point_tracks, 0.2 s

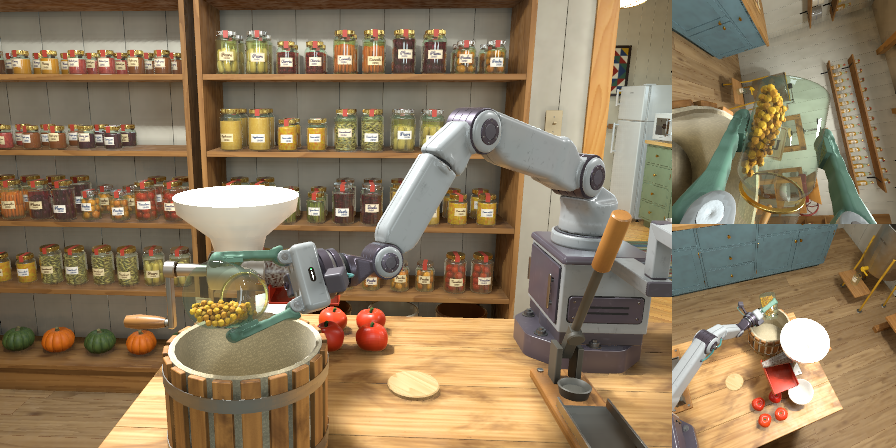R -133 90 685, -91 18 -38, -27 -94 21, 81. Camera 487, 0 -97 -22
0: (316.9, 274.5, 0.731)
1: (238.0, 334.7, 0.675)
2: (219.2, 256.8, 0.695)

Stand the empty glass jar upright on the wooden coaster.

0: (317.6, 273.5, 0.734)
1: (238.1, 327.5, 0.675)
2: (221.5, 258.2, 0.700)
